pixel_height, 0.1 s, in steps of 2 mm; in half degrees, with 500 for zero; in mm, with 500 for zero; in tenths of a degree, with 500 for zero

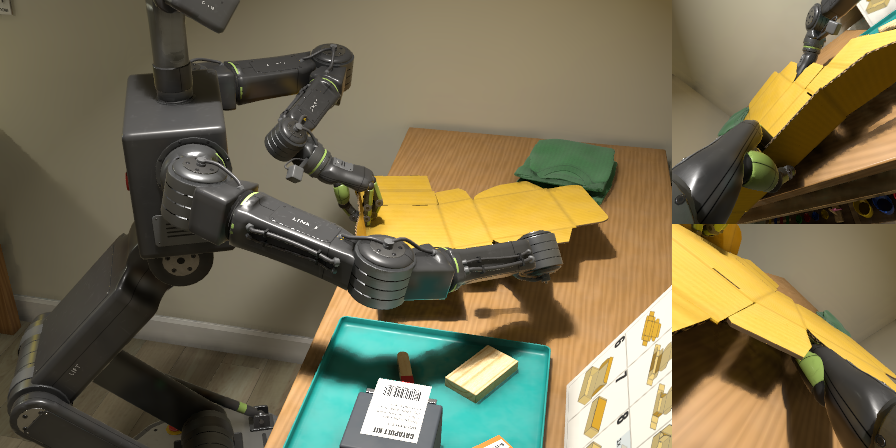R 306 918 1319, 1 98 21, 5 -21 98, 29, tips 55 104 74, 27 143 97, 4 153 102, -18 145 97, -40 124 84. L 41 841 1452, 24 97 -1, -97 24 5, 0, tips 16 -38 124, 21 -50 126, 4 -50 123, -13 -48 121, -28 -49 109. Base. Camera 1732, -1 50 86, 100 2 0

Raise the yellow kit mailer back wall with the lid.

R508288407500500500501t500500500i500500501m500500500r500500500l500501499 L366220444t503474489i498517493m500502499r501504498l500500500 B500500500
